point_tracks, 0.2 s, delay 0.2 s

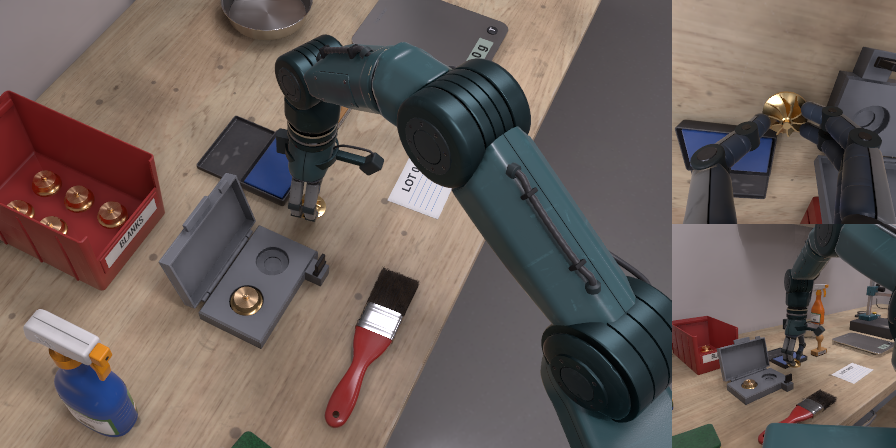R -33 -34 1033, -4 58 81, -26 78 -57, 23, tips 0 -18 122, 10 20 123, -10 19 123. Camera 891, 3 -56 -83
0: (311.3, 136.8, 0.935)
1: (314.3, 185.0, 1.045)
2: (305.3, 209.7, 1.021)
3: (0.000, -0.018, 0.122)
4: (0.010, 0.020, 0.123)
5: (-0.010, 0.019, 0.123)

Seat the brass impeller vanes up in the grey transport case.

0: (293.2, 155.6, 0.914)
1: (296.5, 207.3, 1.020)
2: (290.3, 224.1, 1.004)
3: (0.000, -0.012, 0.121)
4: (0.010, 0.015, 0.122)
5: (-0.010, 0.014, 0.121)
